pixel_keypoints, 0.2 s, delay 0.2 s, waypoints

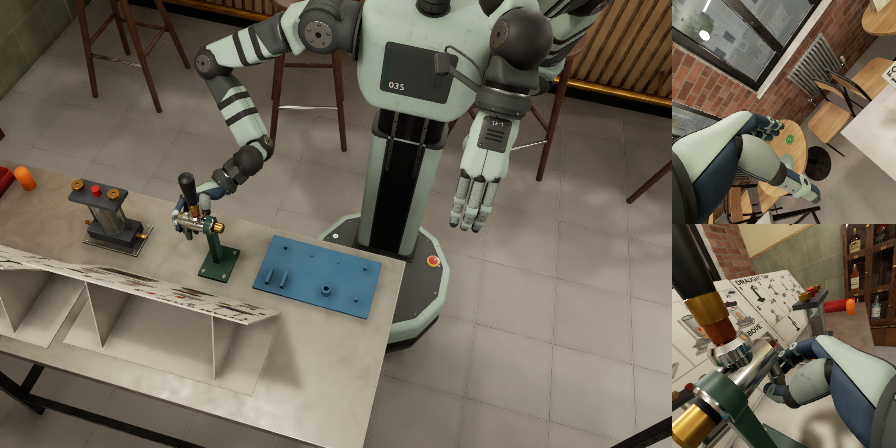R -325 8 1212, -17 97 -18, -99 -16 5, 24, tips 13 21 104, 21 58 106, 5 58 106, -8 34 52. L 171 -42 737, -4 57 82, 27 -79 56, 81, tips 13 10 103, 18 -89 104, 3 -89 105, -11 -90 102. Base. Camera 1126, 4 -57 -82

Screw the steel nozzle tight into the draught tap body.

R373431499360509500345501502t500500500i500500500r500500502 L651356500632411500622494500 B500500500
